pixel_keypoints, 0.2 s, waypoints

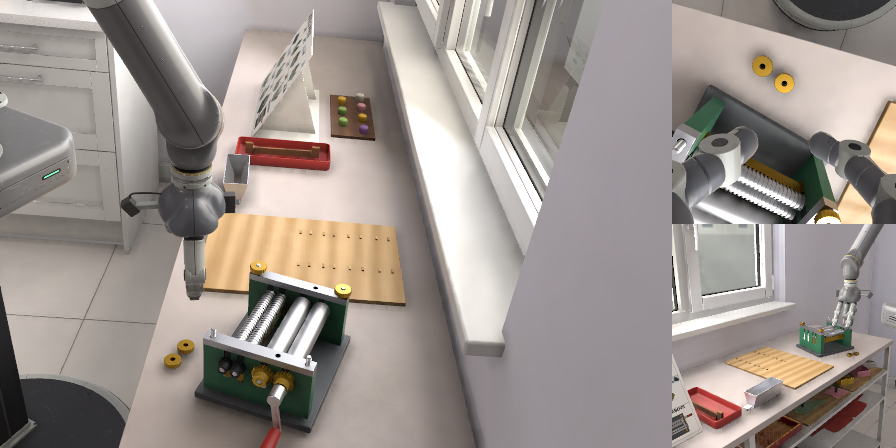R -232 82 1103, -10 83 54, -22 -55 80, 40, tips 0 -33 175, 30 124 157, 0 30 178, -30 124 157. Base. Camera 858, 10 -83 -54

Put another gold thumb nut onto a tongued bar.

R348488502358596505341564499t500500500i500500500m500500500r500499501
